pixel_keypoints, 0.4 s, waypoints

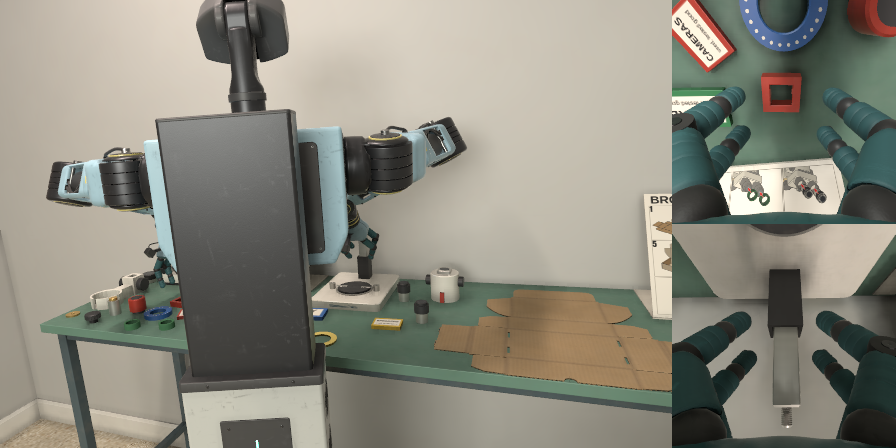R 74 78 1406, 26 64 72, -94 -1 35, 50, tips 19 -33 131, 19 33 131, -19 33 131, -19 -32 131. L -465 172 1381, 7 98 20, -88 -3 47, 60, tips 19 38 131, 19 -38 131, -19 -38 131, -19 38 131. Base. Camera 1262, -7 -98 -20

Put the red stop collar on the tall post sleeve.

R515480479534524478514523476t500500500i500500500m500500500r500499500 L335527500330584501352588498t500500500i500500500m500500500r500500500 B500500500
